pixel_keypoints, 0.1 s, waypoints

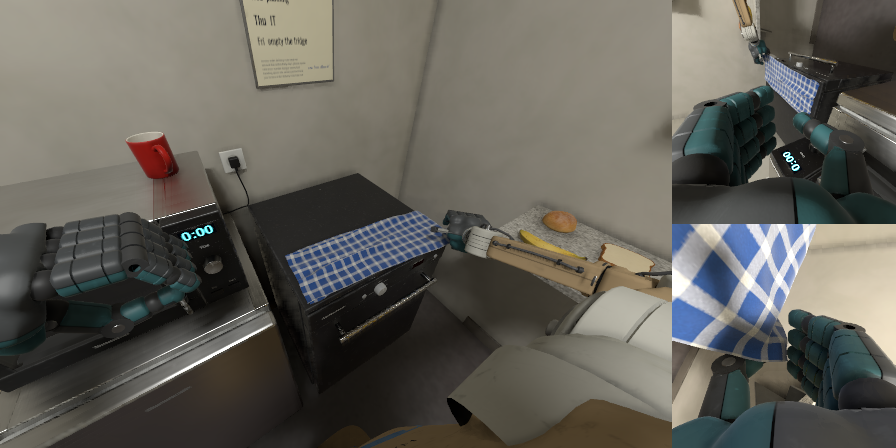R 457 19 864, 26 -11 96, 15 -98 -15, 9, tips 0 -19 180, 43 16 184, 14 16 184, -14 16 184, -43 16 184. L -236 77 325, 69 7 72, -38 88 27, 26, tips 0 27 180, 43 -24 183, 14 -24 183, -14 -24 183, -43 -24 183. Head -31 39. Camera 576, 0 -77 -63

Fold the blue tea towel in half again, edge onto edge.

R629514501619511499620503501t500506500i500494500m500494500r500494500l500494500 L195596504330601503337558500t500500500m500499500r500500500 E504499
